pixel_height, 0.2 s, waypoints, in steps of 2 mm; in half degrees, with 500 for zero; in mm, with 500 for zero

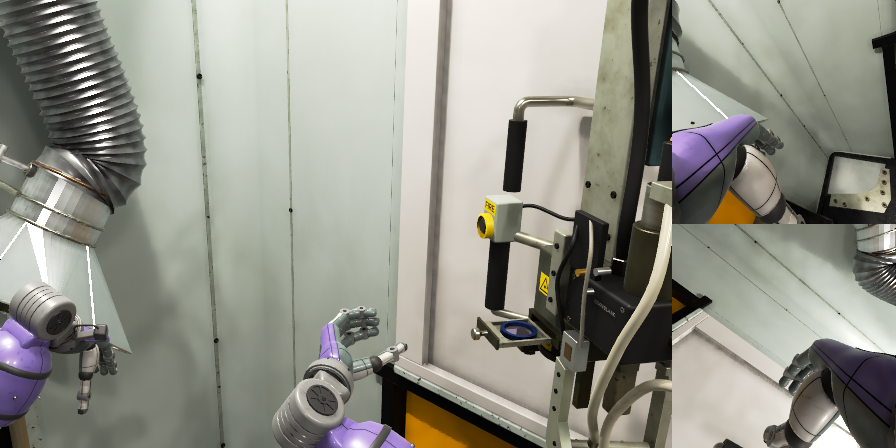R 73 434 809, 83 -6 55, -55 -3 83, 50, tips 15 15 124, 21 79 125, 4 79 125, -12 80 122. L -412 582 910, 0 100 0, -2 0 -100, 96, tips 15 12 123, 21 -106 124, 4 -106 125, -13 -107 122. Camera 2060, 0 30 95, 100 0 0

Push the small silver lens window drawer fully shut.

R385332818503499490501t500500500i500499500m500500500 L096386739
